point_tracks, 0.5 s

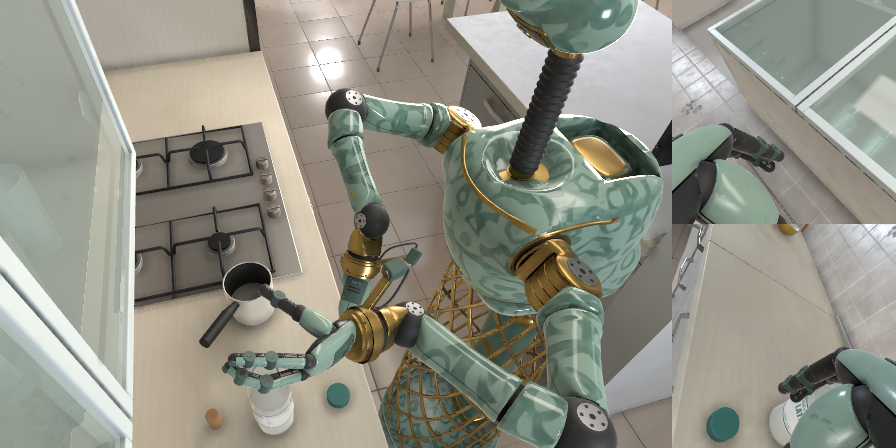R 31 182 830, 0 66 75, -39 69 -61, 70, tips 13 -3 105, 17 79 107, 4 81 105. L -86 105 502, -92 -38 -7, 18 -58 79, 81, tips 13 10 103, 18 -89 104, 3 -90 105. Camera 910, 0 -66 -75
0: (354.8, 290.1, 0.740)
1: (362.3, 307.9, 0.858)
2: (342.9, 351.3, 0.803)
3: (0.013, -0.003, 0.105)
4: (0.017, 0.079, 0.107)
5: (0.004, 0.081, 0.105)
10: (358.3, 365.7, 0.510)
11: (266.4, 290.5, 0.541)
12: (235.8, 363.6, 0.462)
13: (0.013, 0.010, 0.103)
14: (0.018, -0.089, 0.104)
15: (0.003, -0.090, 0.105)

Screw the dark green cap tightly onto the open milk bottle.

0: (345.3, 333.1, 0.788)
1: (353.3, 345.0, 0.905)
2: (334.7, 387.5, 0.850)
3: (0.013, -0.002, 0.105)
4: (0.017, 0.084, 0.106)
10: (339.4, 437.9, 0.587)
11: (283.2, 350.9, 0.643)
12: (235.8, 409.9, 0.571)
15: (0.003, -0.089, 0.105)
